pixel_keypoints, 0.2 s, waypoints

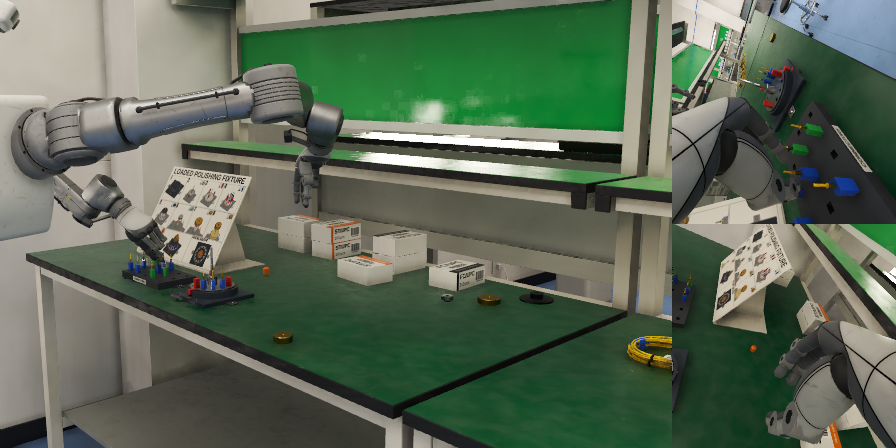R -83 -61 1896, -9 98 17, -22 -19 96, 40, tips 14 23 134, 26 79 135, 7 79 135, -11 43 71. L -488 88 2062, 42 80 43, -67 -4 74, 11, tips 15 -31 135, 17 -70 136, 7 -47 80, -11 -43 71. Base. Camera 515, 0 -98 -18

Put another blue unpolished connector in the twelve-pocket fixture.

R470391500468465498464458502t500499500i500500500m500500500r500500500 L298495501319547500324548503t500500500i500500500m500500500r500500499
